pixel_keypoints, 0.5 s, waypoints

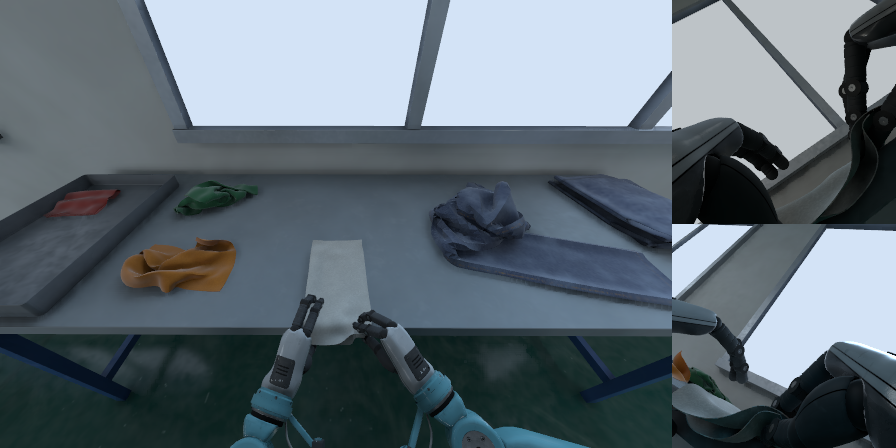R 50 207 449, -59 -5 80, -18 -96 -20, 0, tips 15 38 126, 22 50 126, 6 52 127. L -42 204 468, 29 -18 94, -8 97 21, 77, tips 15 0 124, 21 -91 126, 4 -91 125. Base. Head 0 40. Camera 467, 0 -77 -64

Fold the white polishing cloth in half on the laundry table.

R575700500t504535484i497479490m499489494 L448715461477674469480617472t500502500i500513500m500512500
